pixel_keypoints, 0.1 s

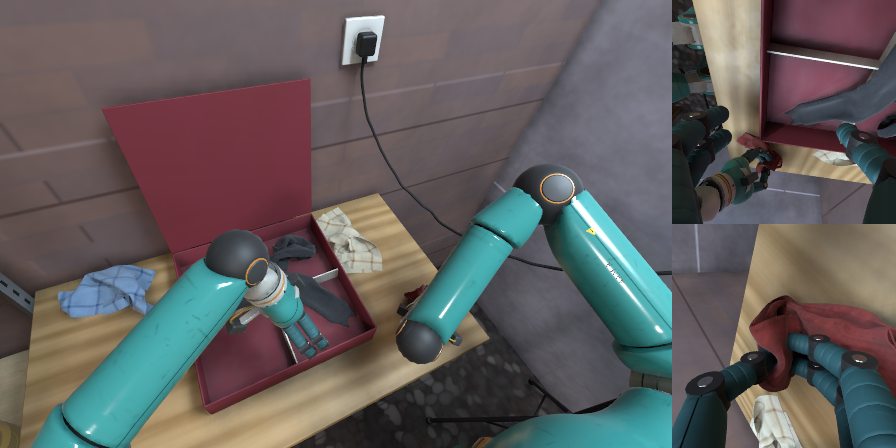R 195 184 750, 27 -1 96, -39 91 12, 4, tips 0 -12 145, 12 10 146, -12 9 146. L -59 169 577, 24 54 81, -51 -64 58, 95, tips 0 56 146, 12 -55 146, -12 -55 147. Base. Camera 1447, 8 -65 -75

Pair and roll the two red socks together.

R585634497585614500582624497t500507497i500495498m500494498 L439604500451602503482684497t500501500i500500500m500500500
